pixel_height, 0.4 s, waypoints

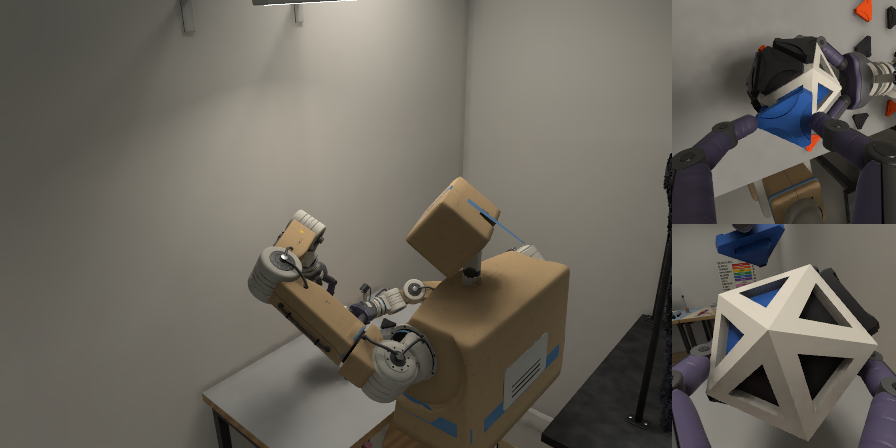R -56 858 1348, -80 -8 -59, -60 15 79, 87, tips 0 -51 145, 0 52 146. L -82 765 1304, 15 93 35, 77 -33 55, 43, tips 0 29 146, 0 -30 146. Base. Camera 1020, -2 38 93, 100 5 0

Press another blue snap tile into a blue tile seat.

R331322162500500500486t500529498i500449489 L323306239501500499486t500493499i500512498 B500500500
